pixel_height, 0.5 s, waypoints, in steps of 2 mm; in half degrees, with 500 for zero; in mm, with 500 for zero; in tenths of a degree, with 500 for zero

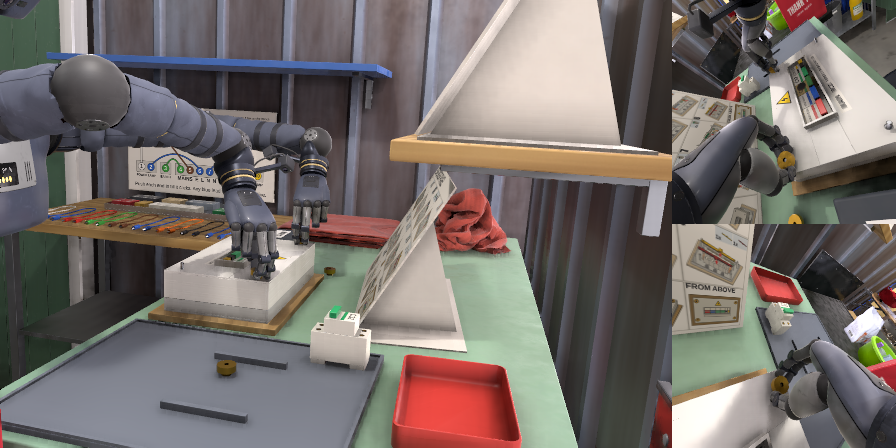R -117 271 949, 0 100 -1, 49 -1 -87, 18, tips 16 30 124, 24 63 126, 6 62 125, -10 42 56, -22 41 51. L -59 273 1218, -1 100 0, 1 0 100, 17, tips 15 -32 124, 24 -63 125, 6 -63 124, -10 -42 56, -22 -42 51. Base. Camera 1192, 1 19 98, 100 -5 0

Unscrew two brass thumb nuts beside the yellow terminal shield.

R257267461500461500484t501531488i498482494m499488494r500502499l501499501 L301236460499460500485t503473489i498512496m500512495r500499499l500500500 B500500500
